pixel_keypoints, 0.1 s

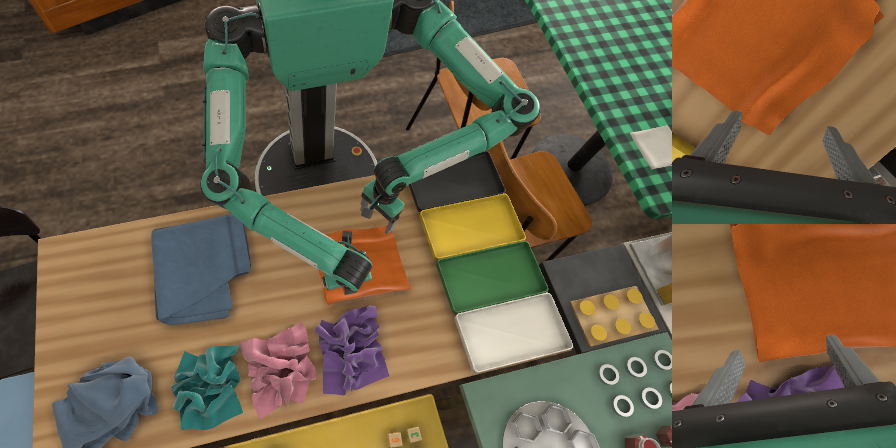R 20 151 1236, -8 22 97, 97 -21 13, 88. L 116 -16 1315, -11 50 86, -69 -66 30, 88. Base. Camera 1293, 3 -41 -91

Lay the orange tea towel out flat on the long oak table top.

R515578498491591499529578499 L544456500521476497551507501 B500500500
